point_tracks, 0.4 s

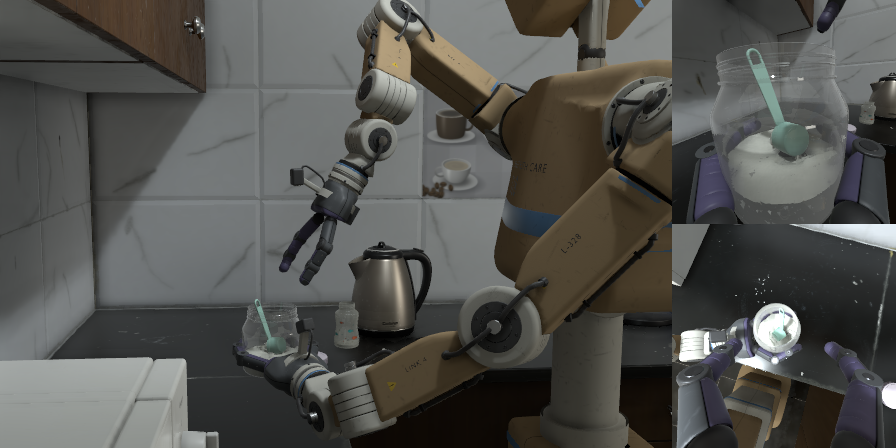R -62 71 1154, -50 87 -8, -33 -10 94, 98, tips 0 -57 146, 0 57 147. L -113 185 1171, -49 -25 83, 87 -6 50, 58, tips 0 40 144, 0 -35 145. Camera 485, 0 -99 -12
0: (333.4, 201.8, 1.164)
1: (306.1, 275.2, 1.099)
2: (284.9, 262.9, 1.209)
3: (0.000, -0.057, 0.146)
4: (0.000, 0.057, 0.147)
10: (298.0, 372.5, 1.071)
11: (285.8, 337.6, 1.191)
12: (240.1, 344.4, 1.152)
13: (0.000, 0.040, 0.144)
14: (0.000, -0.035, 0.145)

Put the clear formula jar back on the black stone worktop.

0: (330.6, 222.1, 1.200)
1: (315.6, 288.0, 1.112)
2: (268.2, 277.0, 1.198)
4: (0.000, 0.057, 0.146)
10: (298.1, 372.3, 1.072)
11: (281.6, 338.2, 1.188)
12: (244.7, 343.8, 1.156)
13: (0.000, 0.006, 0.135)
14: (0.000, 0.009, 0.128)
